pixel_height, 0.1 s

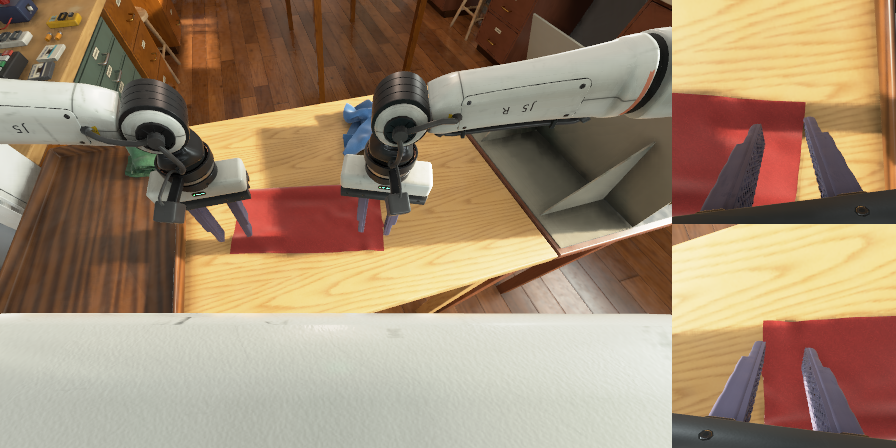R 76 443 252, 2 100 -1, -99 2 15, 39. L -201 444 241, -1 100 -1, -97 -1 -23, 42. Base. Head 0 60. Camera 506, 0 87 50, 100 0 0

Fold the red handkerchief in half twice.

R373230063500483501500 L232235062500518499500 B500500500
